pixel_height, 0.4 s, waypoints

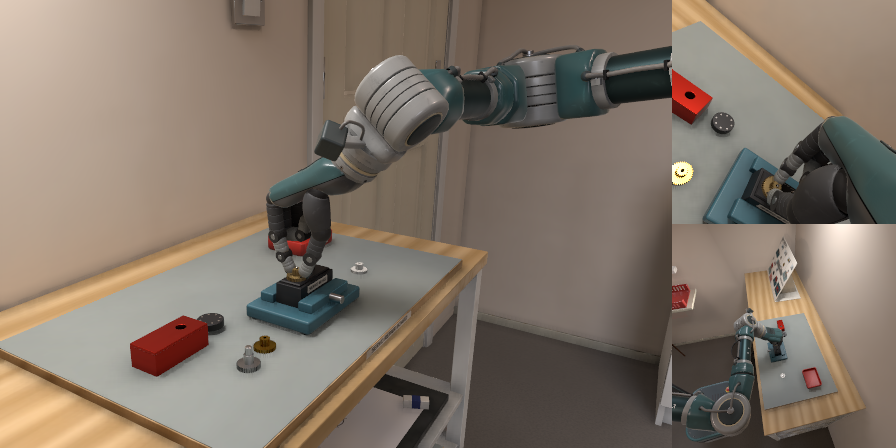R -40 243 613, -4 100 2, -86 -5 51, 0, tips 15 36 124, 16 56 125, 7 44 67, -10 41 60, -21 40 55. Base. Camera 318, 1 30 95, 100 -2 0

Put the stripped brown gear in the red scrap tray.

R296260079500500500501t501503499i501496498m500501498r500501498l500501498
